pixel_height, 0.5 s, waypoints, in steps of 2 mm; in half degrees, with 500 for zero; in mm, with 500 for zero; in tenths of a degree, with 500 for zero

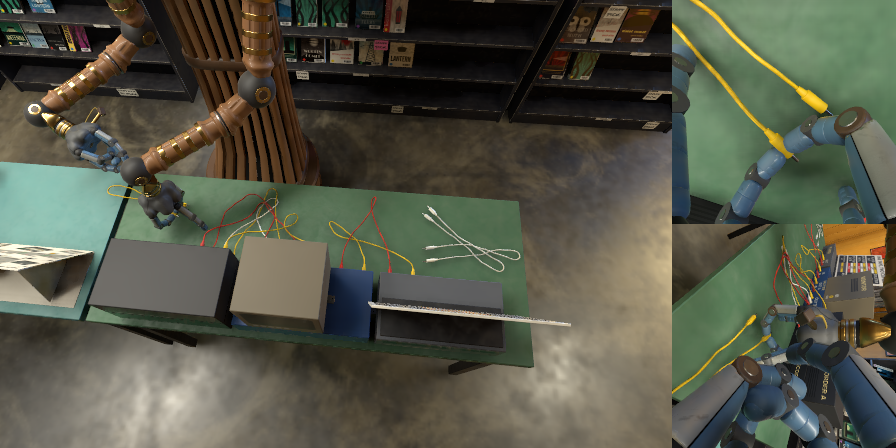R -725 1097 726, 82 40 -40, -18 -49 -85, 0, tips 0 17 153, 17 0 179, 0 -24 111, -17 0 179. L -590 1240 605, 0 100 0, 38 0 92, 6, tips 0 13 161, 120 0 176, 0 -12 161, -116 0 177. Base. Camera 2061, -2 91 41, 100 3 0

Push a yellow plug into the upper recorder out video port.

R122162482t500502500i501500500m500498502r501500500 L174213414498503501494t500495496i500500500m500509494r500500500 B500500500
